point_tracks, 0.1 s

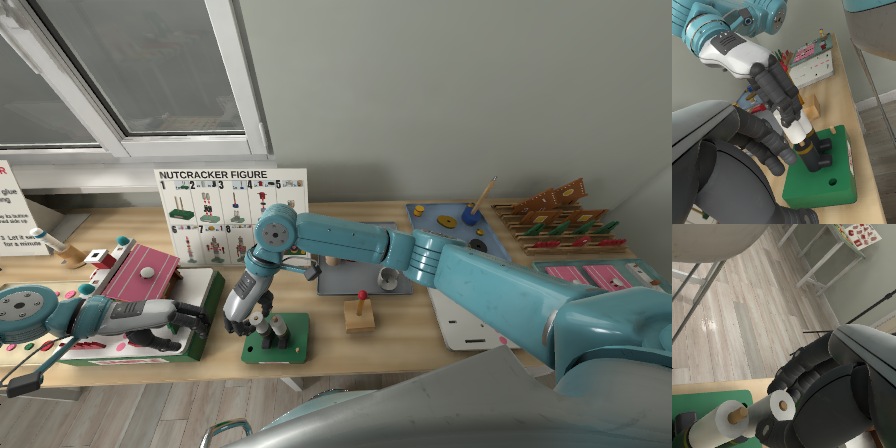R -164 198 468, -2 67 74, -70 52 -49, 20, tips 16 30 124, 23 65 125, 6 64 124. L -293 226 445, 33 71 62, -86 50 -11, 43, tips 15 -18 124, 24 -76 126, 7 -76 126. Base. Head -16 48. Camera 623, 0 -67 -74
0: (239.3, 292.2, 0.379)
1: (264.4, 311.0, 0.477)
2: (247.8, 324.8, 0.458)
3: (0.016, 0.030, 0.124)
4: (0.023, 0.065, 0.125)
5: (0.006, 0.064, 0.124)
10: (134.1, 307.7, 0.371)
11: (172.8, 345.5, 0.442)
12: (202.3, 328.1, 0.449)
13: (0.015, -0.018, 0.124)
14: (0.024, -0.076, 0.126)
15: (0.007, -0.076, 0.126)
base: (0.000, 0.000, 0.000)
head: (-0.279, 0.839)

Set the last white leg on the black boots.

0: (241.8, 295.8, 0.389)
1: (262.9, 315.8, 0.484)
2: (252.8, 324.3, 0.472)
3: (0.016, 0.042, 0.120)
4: (0.022, 0.058, 0.123)
5: (0.006, 0.057, 0.122)
10: (133.9, 307.6, 0.371)
11: (172.6, 345.5, 0.441)
12: (202.0, 328.1, 0.448)
